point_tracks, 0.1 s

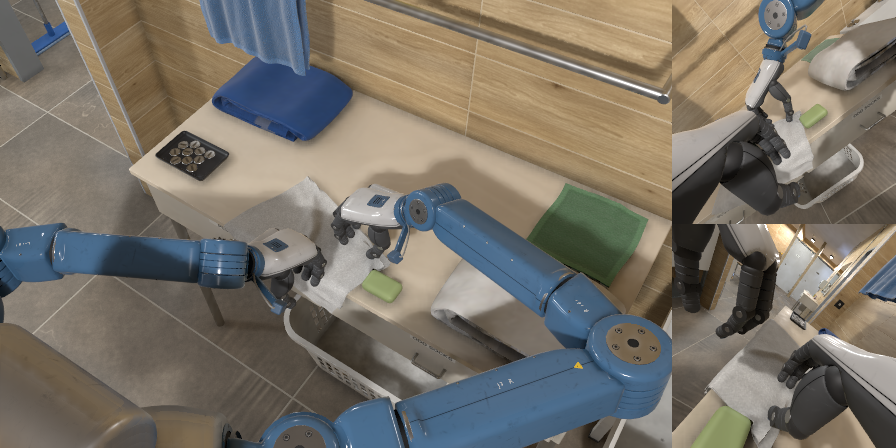R 51 45 1416, -8 53 85, -81 -53 26, 45, tips 21 34 177, 30 100 178, 6 99 178, -18 100 172, -39 103 155. L -72 133 1306, 10 58 81, -62 68 -41, 45, tips 21 -33 177, 30 -100 178, 5 -100 178, -18 -100 172, -39 -103 155. Camera 2051, -7 -62 -79
0: (364.1, 214.2, 1.314)
1: (369.8, 251.3, 1.407)
2: (346.0, 235.5, 1.424)
3: (0.021, 0.034, 0.177)
4: (0.030, 0.100, 0.178)
5: (0.006, 0.099, 0.178)
6: (-0.018, 0.100, 0.172)
7: (-0.039, 0.103, 0.155)
10: (290.8, 256.6, 1.209)
11: (289.8, 299.5, 1.293)
12: (310.2, 276.7, 1.319)
13: (0.021, -0.033, 0.177)
14: (0.030, -0.100, 0.178)
15: (0.005, -0.100, 0.178)
16: (-0.018, -0.100, 0.172)
17: (-0.039, -0.103, 0.155)

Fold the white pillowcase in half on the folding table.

0: (364.5, 213.6, 1.316)
1: (370.3, 250.7, 1.409)
2: (346.3, 234.8, 1.426)
3: (0.021, 0.033, 0.176)
4: (0.029, 0.101, 0.178)
5: (0.006, 0.100, 0.178)
10: (290.8, 256.6, 1.209)
11: (289.8, 299.6, 1.293)
12: (310.2, 276.6, 1.319)
13: (0.021, -0.033, 0.176)
17: (-0.039, -0.104, 0.155)
